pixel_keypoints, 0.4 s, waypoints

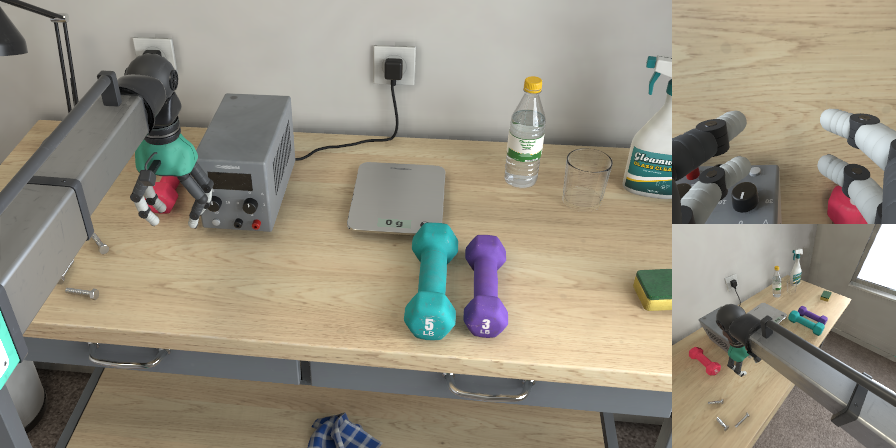R -265 -19 1328, 3 79 61, -99 -6 13, 50, tips 19 -33 147, 18 33 147, -18 33 147, -18 -33 147. Camera 895, -3 -79 -61

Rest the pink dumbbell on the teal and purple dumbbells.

R298363536331454534290451534t500499500i500499500m500499500r500500500
